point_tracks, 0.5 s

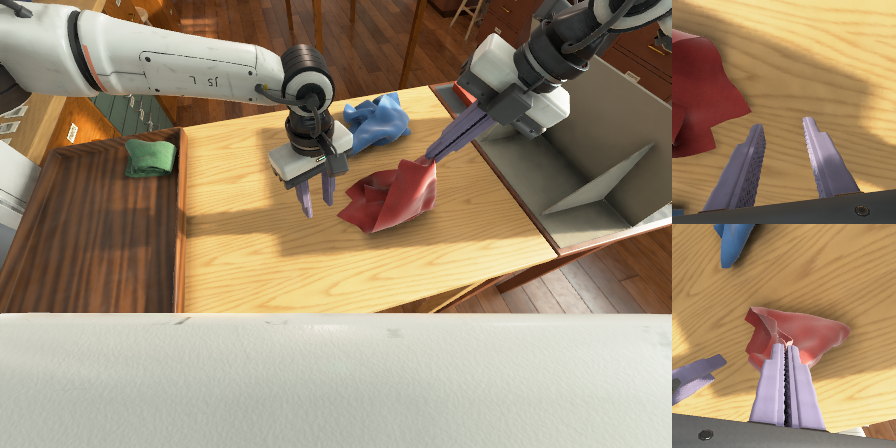R 174 -125 447, -35 33 88, 85 51 14, 2. L -38 -40 532, -1 51 86, -81 50 -30, 40. Base. Head 0 60. Camera 507, 0 -50 -87
0: (496.5, 100.4, 0.342)
1: (429.6, 148.2, 0.446)
2: (439.6, 155.2, 0.449)
10: (312.7, 162.6, 0.428)
11: (304.5, 210.7, 0.523)
12: (328.6, 196.9, 0.541)
base: (0.000, 0.000, 0.000)
head: (0.001, 1.046)

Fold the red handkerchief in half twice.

0: (502.4, 107.1, 0.344)
1: (429.8, 148.2, 0.445)
2: (439.8, 156.8, 0.451)
10: (347.7, 161.1, 0.464)
11: (336.7, 208.0, 0.556)
12: (353.5, 191.5, 0.579)
